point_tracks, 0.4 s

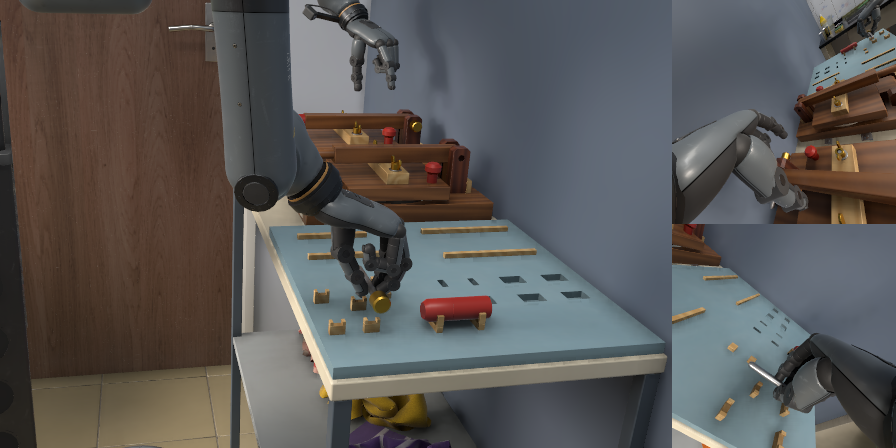R 42 71 932, 7 93 37, 97 -15 18, 4, tips 16 36 123, 24 56 125, 6 57 124, -13 40 60. L 83 -289 1580, 9 97 20, -73 -7 68, 56, tips 17 3 124, 28 -95 125, 6 -44 75, -13 -41 66. Base. Camera 1246, 6 -94 -34
0: (364.0, 188.6, 0.887)
1: (360.3, 283.7, 0.930)
2: (379.3, 280.5, 0.934)
3: (0.016, 0.036, 0.123)
4: (0.024, 0.056, 0.125)
5: (0.006, 0.057, 0.124)
6: (-0.013, 0.040, 0.060)
10: (370.3, 21.9, 1.556)
11: (361.3, 83.1, 1.606)
12: (389.7, 81.1, 1.554)
13: (0.017, 0.003, 0.124)
14: (0.028, -0.095, 0.125)
15: (0.006, -0.044, 0.075)
16: (-0.013, -0.041, 0.066)
base: (0.000, 0.000, 0.000)

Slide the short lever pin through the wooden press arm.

0: (395.4, 155.9, 0.963)
1: (394.2, 244.8, 1.007)
2: (408.8, 242.1, 1.010)
3: (0.020, 0.063, 0.112)
4: (0.023, 0.040, 0.118)
5: (0.006, 0.044, 0.117)
6: (-0.013, 0.041, 0.057)
10: (370.3, 22.2, 1.556)
11: (361.3, 83.3, 1.606)
12: (389.7, 81.4, 1.555)
13: (0.017, 0.002, 0.124)
14: (0.028, -0.096, 0.125)
